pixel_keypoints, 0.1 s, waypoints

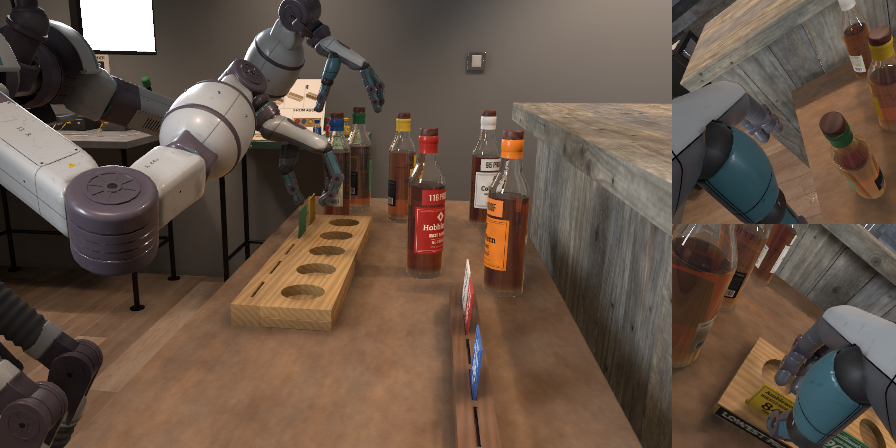R -48 -56 1226, 9 97 23, 99 -6 -13, 30, tips 21 33 153, 30 83 155, 6 83 154. L 30 -291 1509, 0 97 25, -100 0 1, 119, tips 21 14 152, 30 -130 154, 6 -130 154. Camera 335, 0 -97 -25

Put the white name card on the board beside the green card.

R469361498464452498485451499t500501500i500500500m500500500 L511247500
